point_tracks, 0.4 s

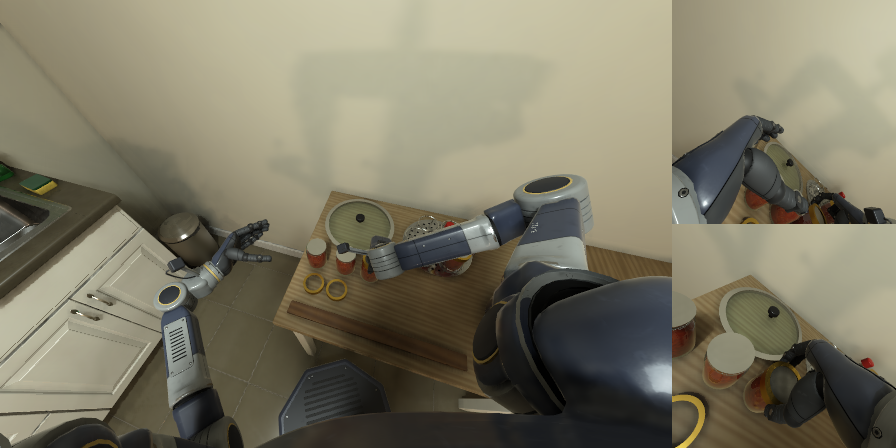R 119 115 721, -2 61 79, 26 -76 59, 62, tips 17 8 124, 24 84 125, 5 86 125, -10 43 56, -22 42 51. L -192 44 609, 96 -17 22, 27 76 -59, 96, tips 15 12 123, 21 -106 124, 4 -106 126, -12 -107 122, -27 -103 103. Base. Camera 743, 0 -61 -79
0: (378.5, 238.1, 0.626)
1: (369.7, 270.2, 0.697)
2: (373.8, 248.1, 0.746)
3: (0.017, 0.008, 0.124)
4: (0.024, 0.084, 0.125)
5: (0.005, 0.086, 0.125)
6: (-0.010, 0.043, 0.056)
7: (-0.022, 0.042, 0.051)
10: (217.0, 247.5, 0.583)
11: (266.3, 257.2, 0.575)
12: (262.9, 222.8, 0.644)
13: (0.015, 0.012, 0.123)
14: (0.021, -0.106, 0.124)
15: (0.004, -0.106, 0.126)
16: (-0.012, -0.107, 0.122)
17: (-0.027, -0.103, 0.103)
base: (0.000, 0.000, 0.000)

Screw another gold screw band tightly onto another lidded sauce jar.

0: (378.2, 239.2, 0.626)
1: (363.0, 263.6, 0.713)
2: (380.8, 255.4, 0.731)
3: (0.018, 0.044, 0.117)
4: (0.022, 0.066, 0.123)
5: (0.006, 0.067, 0.121)
6: (-0.011, 0.043, 0.056)
7: (-0.021, 0.041, 0.051)
10: (216.9, 247.5, 0.583)
11: (266.2, 257.2, 0.575)
12: (262.8, 222.8, 0.644)
13: (0.015, 0.013, 0.123)
14: (0.021, -0.105, 0.125)
16: (-0.012, -0.107, 0.121)
17: (-0.028, -0.104, 0.103)
